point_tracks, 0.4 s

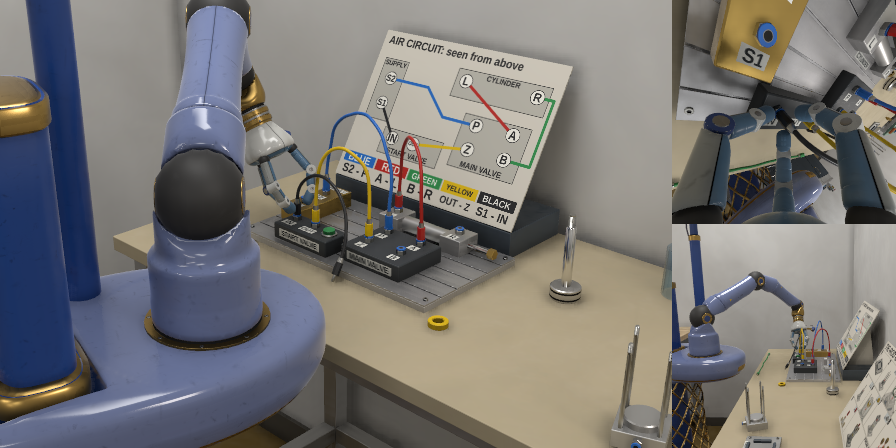R -73 -37 1748, 43 90 5, 57 -23 -79, 27, tips 0 -20 146, 19 11 146, -19 10 146. Base. Camera 731, 0 -92 -40
0: (264.3, 140.5, 1.742)
1: (286.5, 205.1, 1.767)
2: (300.6, 198.7, 1.730)
3: (0.000, -0.020, 0.146)
4: (0.019, 0.011, 0.146)
5: (-0.019, 0.010, 0.146)
base: (0.000, 0.000, 0.000)

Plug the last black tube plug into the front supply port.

0: (249.2, 117.3, 1.715)
1: (272.3, 182.7, 1.744)
2: (287.2, 176.2, 1.711)
3: (0.000, -0.021, 0.147)
4: (0.018, 0.011, 0.147)
5: (-0.018, 0.011, 0.147)
